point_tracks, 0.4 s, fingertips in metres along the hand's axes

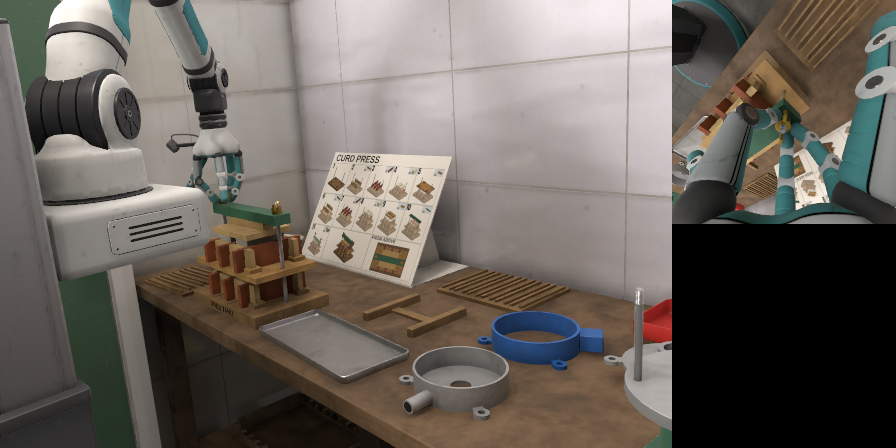R -251 -63 1339, 9 97 21, 85 -18 49, 17, tips 0 -18 147, 112 -37 129, 9 13 147, -6 15 149, -111 -36 131. Base. Camera 423, -9 -97 -21
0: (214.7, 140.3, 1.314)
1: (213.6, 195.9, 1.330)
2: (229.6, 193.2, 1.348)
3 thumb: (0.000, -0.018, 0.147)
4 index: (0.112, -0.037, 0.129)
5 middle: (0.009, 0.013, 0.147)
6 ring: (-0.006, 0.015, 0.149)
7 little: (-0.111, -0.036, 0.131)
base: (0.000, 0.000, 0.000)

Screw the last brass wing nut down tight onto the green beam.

0: (214.5, 140.6, 1.312)
1: (216.8, 195.4, 1.338)
2: (226.2, 194.6, 1.337)
3 thumb: (0.000, -0.012, 0.143)
4 index: (0.112, -0.036, 0.130)
5 middle: (0.006, 0.008, 0.144)
6 ring: (-0.001, 0.002, 0.145)
7 little: (-0.112, -0.036, 0.130)
